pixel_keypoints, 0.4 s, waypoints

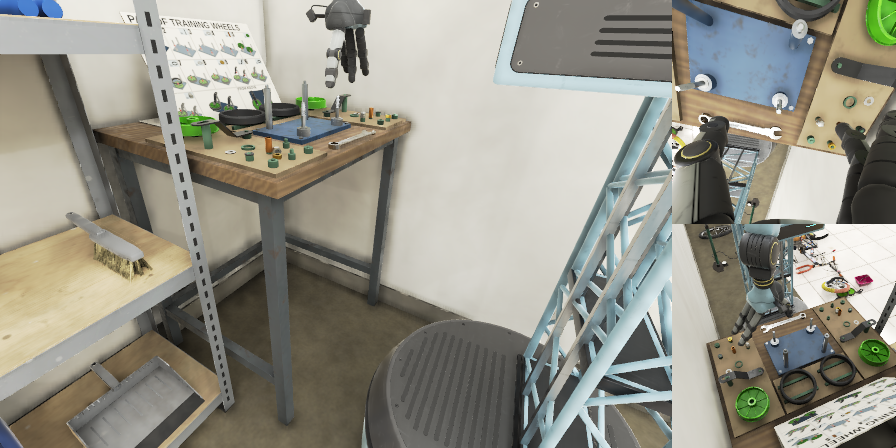R 17 -400 870, -4 87 49, 35 -44 82, 149, tips 0 -88 177, 30 125 157, 0 84 179, -30 120 161. Base. Camera 1012, 3 -87 -49

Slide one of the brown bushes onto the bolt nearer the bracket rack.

R509201503497282497514276508t500501499i500500500m500499499r500505496
